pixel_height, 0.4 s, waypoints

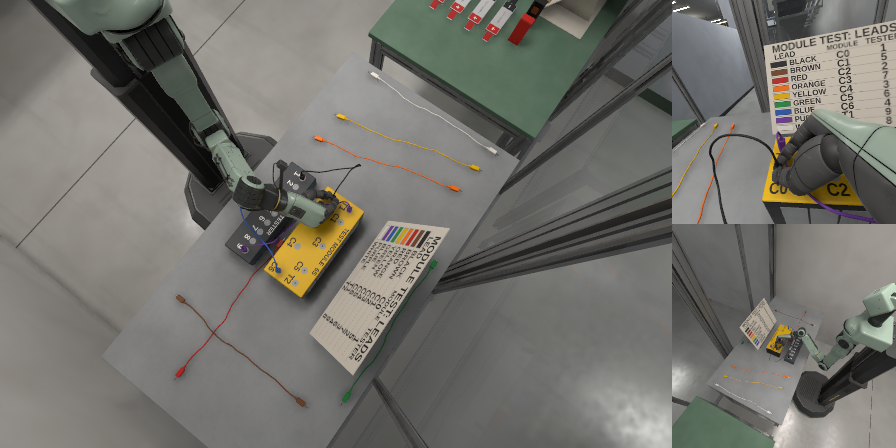R -9 1166 339, 52 72 46, 68 -2 -74, 0, tips 20 42 149, 22 68 151, 8 54 76, -14 51 67. Base. Camera 1289, 0 98 22, 100 0 0

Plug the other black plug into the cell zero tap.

R330198125500500503500t505537483i507462480m500500500r500501500 B500500500
